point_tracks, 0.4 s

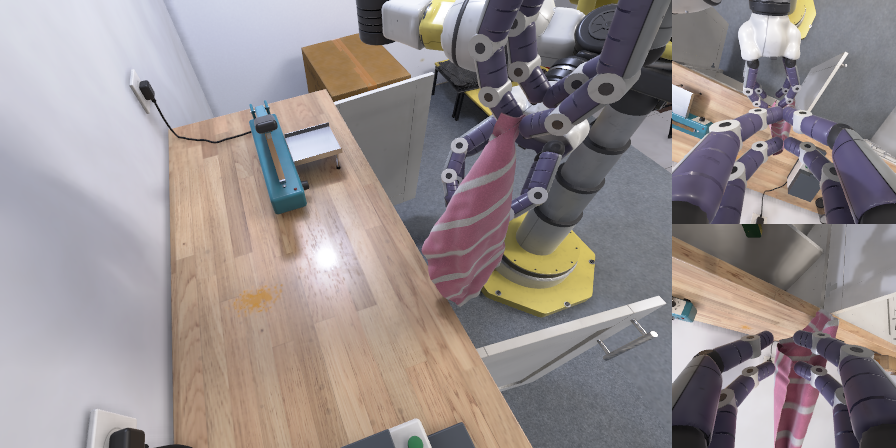R 239 -34 599, -60 79 14, 73 61 -31, 32, tips 30 -29 234, 29 28 235, -29 30 234, -29 -29 235. L 230 -140 380, 14 56 82, 68 55 -49, 0, tips 29 7 235, 29 -11 235, -29 -13 235, -29 12 235. Camera 1469, -8 -60 -79
0: (513.2, 149.6, 0.583)
1: (456.0, 195.8, 0.607)
2: (480.4, 212.9, 0.591)
3: (0.030, -0.029, 0.234)
4: (0.029, 0.028, 0.235)
5: (-0.029, 0.030, 0.234)
6: (-0.029, -0.029, 0.235)
10: (587.6, -22.1, 0.282)
11: (545.9, 103.4, 0.375)
12: (528.7, 97.0, 0.385)
13: (0.029, 0.007, 0.235)
14: (0.029, -0.011, 0.235)
15: (-0.029, -0.013, 0.235)
16: (-0.029, 0.012, 0.235)

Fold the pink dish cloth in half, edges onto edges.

0: (513.3, 149.5, 0.583)
1: (459.6, 198.2, 0.605)
2: (476.7, 210.2, 0.594)
3: (0.030, -0.021, 0.235)
4: (0.029, 0.019, 0.235)
5: (-0.029, 0.022, 0.235)
6: (-0.029, -0.021, 0.235)
10: (588.0, -22.7, 0.282)
11: (546.2, 103.1, 0.375)
12: (529.0, 96.7, 0.385)
13: (0.029, -0.021, 0.219)
14: (0.029, 0.031, 0.211)
15: (-0.029, 0.031, 0.211)
16: (-0.029, -0.031, 0.211)
